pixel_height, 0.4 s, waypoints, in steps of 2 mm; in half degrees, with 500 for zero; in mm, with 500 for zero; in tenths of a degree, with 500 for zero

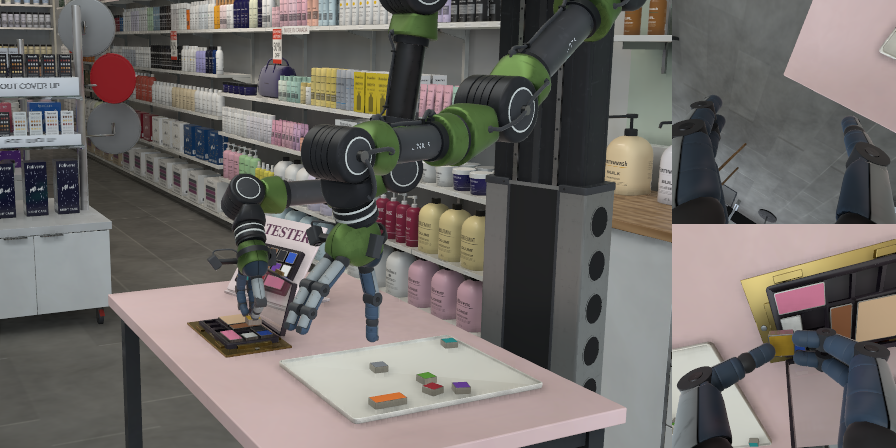R -155 521 1725, 0 100 -1, -33 1 94, 17, tips 0 -17 129, 12 16 131, -12 16 131. L 5 374 1201, -21 95 -21, 68 30 67, 126, tips 0 75 145, 12 -74 147, -12 -74 147. Base. Camera 1439, 0 19 98, 100 -1 0

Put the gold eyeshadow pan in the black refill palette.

R221305459501488500485t500506497i500495498m500495498 L336326533 B500500500
